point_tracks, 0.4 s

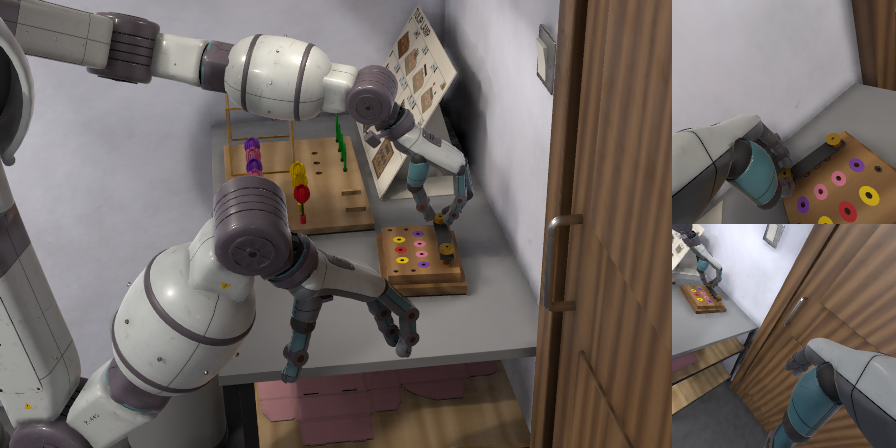R 11 158 1371, 3 87 49, 90 -23 36, 119, tips 21 -13 152, 30 130 154, 6 130 155. L 185 -22 2030, 3 87 50, -100 0 6, 12, tips 22 -43 152, 33 -76 154, 8 -74 153. Base. Camera 1068, -3 -87 -49
0: (341.5, 269.0, 1.312)
1: (292.2, 368.2, 1.346)
2: (394.6, 337.0, 1.396)
3: (0.021, -0.013, 0.152)
4: (0.030, 0.130, 0.154)
5: (0.006, 0.130, 0.155)
10: (438.1, 151.6, 1.970)
11: (428.6, 211.1, 2.031)
12: (446.1, 211.0, 2.029)
13: (0.022, -0.043, 0.152)
14: (0.033, -0.076, 0.154)
15: (0.008, -0.074, 0.153)
base: (0.000, 0.000, 0.000)

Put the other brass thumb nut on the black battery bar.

0: (341.3, 268.7, 1.312)
1: (292.0, 368.1, 1.346)
2: (394.5, 336.8, 1.395)
10: (437.9, 150.8, 1.973)
11: (432.5, 209.5, 2.036)
12: (442.4, 211.8, 2.027)
13: (0.023, -0.062, 0.145)
14: (0.032, -0.063, 0.150)
15: (0.008, -0.064, 0.148)
